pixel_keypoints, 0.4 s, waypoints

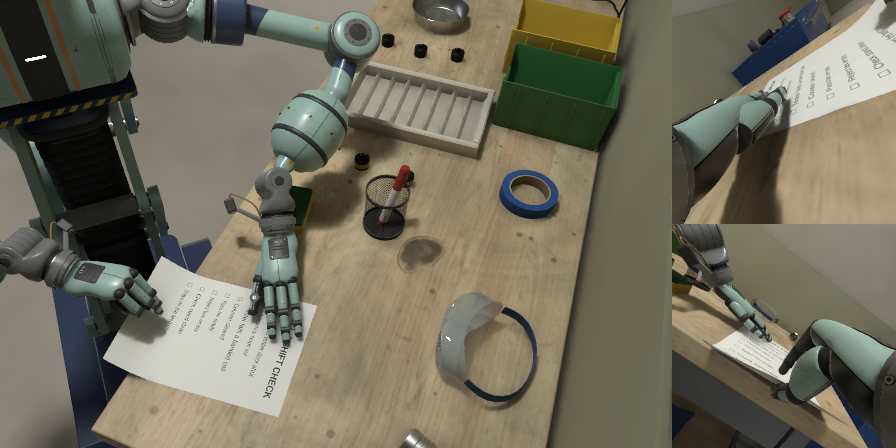R -311 142 1041, 50 66 57, 82 -15 -55, 8, tips 15 30 125, 16 61 126, 6 44 75, -10 40 67. L -106 148 1133, 4 81 59, -13 -58 81, 30, tips 56 -104 74, 27 -144 96, 4 -153 102, -17 -145 98. Camera 1830, 2 -64 -77

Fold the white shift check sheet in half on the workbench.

R264554491311622490319620494t499506500i500496499m500500500r500501500 L435546501441608501442634505t501500501i500500500m500508508r500500500
